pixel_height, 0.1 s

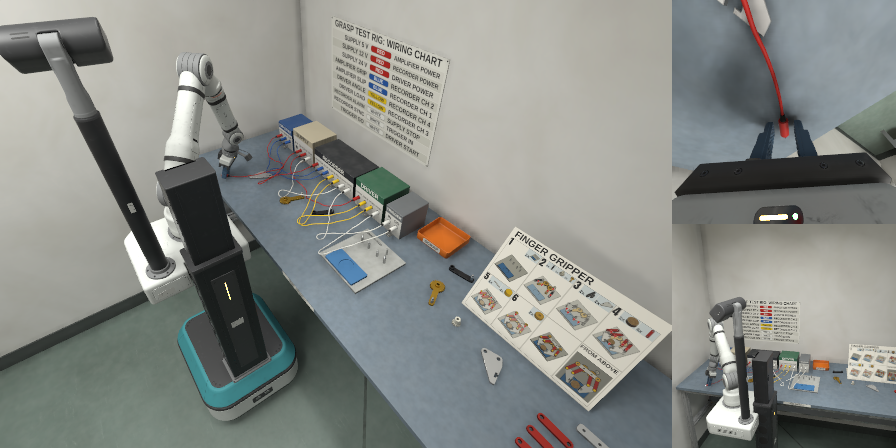R -505 997 1412, -34 94 5, -15 0 -99, 28. Base. Camera 1015, 0 68 73, 100 -1 0

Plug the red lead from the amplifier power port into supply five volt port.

R225174013500500500500
